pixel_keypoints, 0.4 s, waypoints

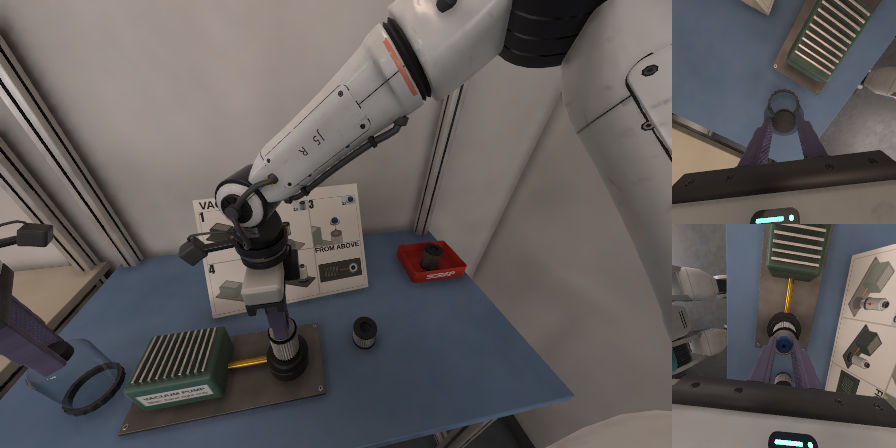R -100 181 411, 0 83 56, -16 -55 82, 26. L -451 204 353, 0 83 56, 74 37 -56, 39. Base. Camera 521, 0 -83 -56

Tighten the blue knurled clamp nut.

R434577500438668486450625513 L151620501216698533215685471 B500500500
